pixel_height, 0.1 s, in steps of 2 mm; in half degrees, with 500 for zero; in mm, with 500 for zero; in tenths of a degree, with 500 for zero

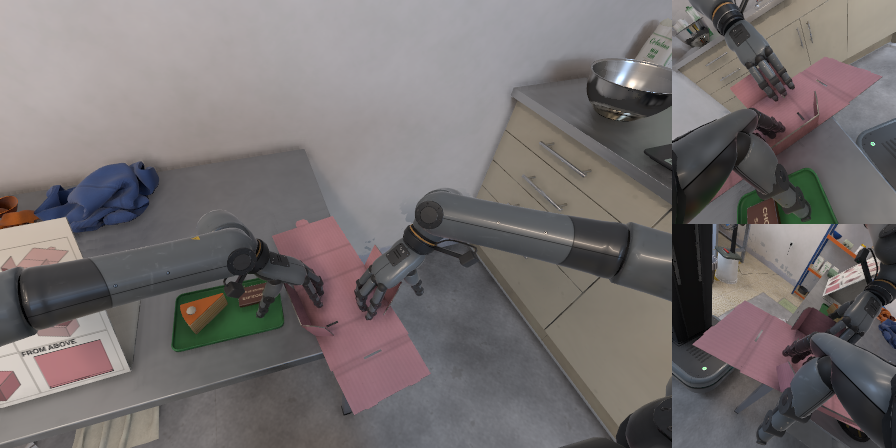R 118 589 341, 11 99 -8, -94 7 -34, 96, tips 17 -13 122, 29 106 123, 6 107 125, -18 109 120. L -95 596 334, -6 98 -19, -93 -12 -34, 96, tips 17 13 122, 29 -106 123, 6 -109 124, -18 -107 121. Base. Camera 1423, 0 73 69, 100 0 0

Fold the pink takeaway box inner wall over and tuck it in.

R384283419495506494499t500500500i500500500m500499500r500498501 L288308409497501503500t500499500i500500500m500505502r500500500 B500500500
